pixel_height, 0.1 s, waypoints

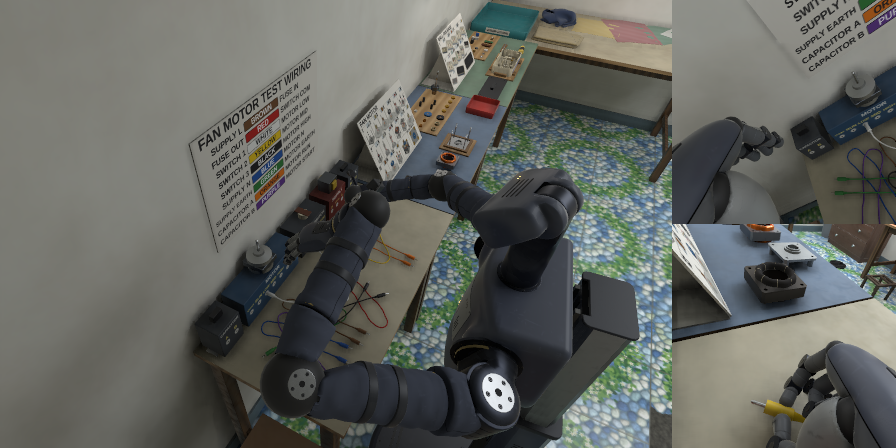R 150 1154 1253, -12 91 41, 96 0 28, 0, tips 18 35 106, 19 55 108, 7 45 63, -10 43 56, -22 42 51. L -26 719 616, 0 100 0, 93 0 -37, 96, tips 15 12 123, 21 -106 124, 4 -106 125, -13 -107 122, -28 -104 102. Camera 1166, 1 70 71, 100 -1 0

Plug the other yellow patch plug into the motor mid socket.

R369207022499493502499t501509495i501491495m500499500r500500500l500500500 L318259447
